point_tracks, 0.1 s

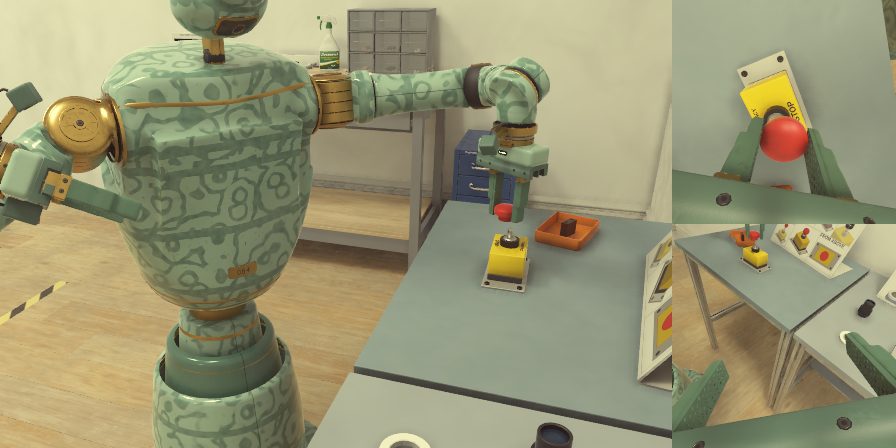R -248 -16 699, 85 32 41, 44 -2 -90, 110. L 291 -22 1035, 1 93 38, -58 -30 76, 38. Base. Camera 1345, -2 -93 -38
0: (8.5, 172.7, 0.650)
1: (113.8, 211.5, 0.758)
2: (127.9, 207.2, 0.641)
10: (512.4, 141.3, 0.990)
11: (492.0, 205.1, 1.057)
12: (519.0, 214.9, 1.013)
base: (0.000, 0.000, 0.000)

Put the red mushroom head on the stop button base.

0: (8.6, 172.5, 0.650)
1: (113.9, 211.4, 0.758)
2: (128.0, 207.1, 0.641)
10: (517.5, 146.2, 0.993)
11: (499.4, 210.7, 1.055)
12: (522.0, 218.0, 1.022)
